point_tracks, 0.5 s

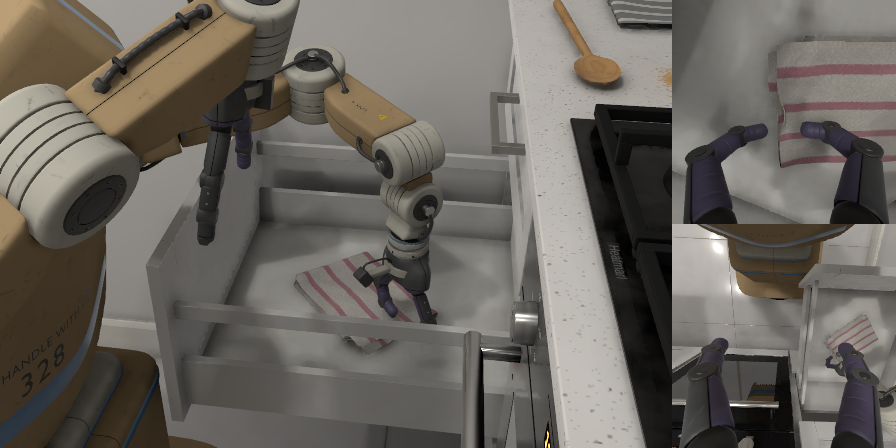R -113 -35 803, -11 82 56, 15 -54 83, 126, tips 0 -74 146, 0 74 147. L 102 157 1201, -1 83 56, -54 -48 70, 34, tips 0 26 130, 0 -25 130. Camera 1245, 0 -84 -55
0: (230.1, 82.5, 0.736)
1: (205.5, 228.2, 0.743)
2: (243.1, 156.3, 0.864)
3: (0.000, -0.074, 0.146)
4: (0.000, 0.074, 0.147)
10: (405.5, 262.3, 1.133)
11: (390.8, 314.5, 1.220)
12: (411.6, 334.3, 1.182)
13: (0.000, 0.026, 0.130)
14: (0.000, -0.025, 0.130)

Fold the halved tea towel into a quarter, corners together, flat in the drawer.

0: (230.6, 82.7, 0.737)
1: (205.9, 228.4, 0.743)
2: (243.4, 156.5, 0.864)
10: (405.1, 269.7, 1.141)
11: (390.6, 321.1, 1.227)
12: (411.2, 341.0, 1.189)
13: (0.000, 0.025, 0.130)
14: (0.000, -0.025, 0.131)
